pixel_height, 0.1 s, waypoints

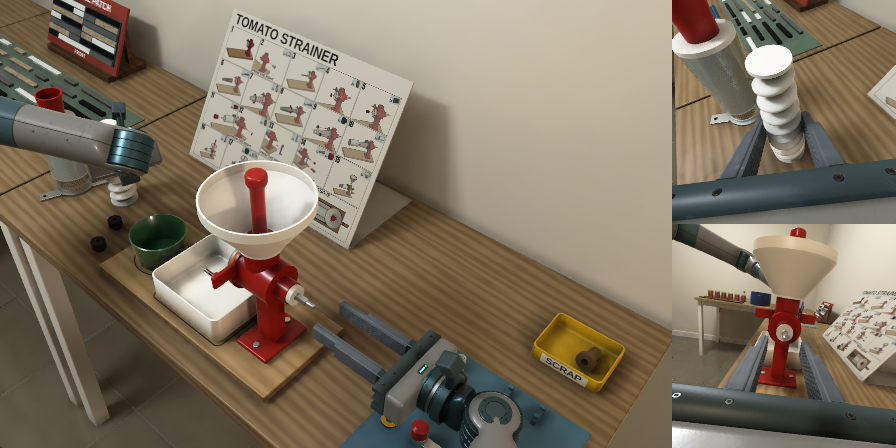R 12 732 641, -76 0 65, 65 0 76, 46. L -432 811 1118, -37 63 68, 87 -1 49, 51. Base. Camera 888, 1 65 76, 100 -2 0

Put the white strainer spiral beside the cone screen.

R334322156500500500500 L117169074498500500524
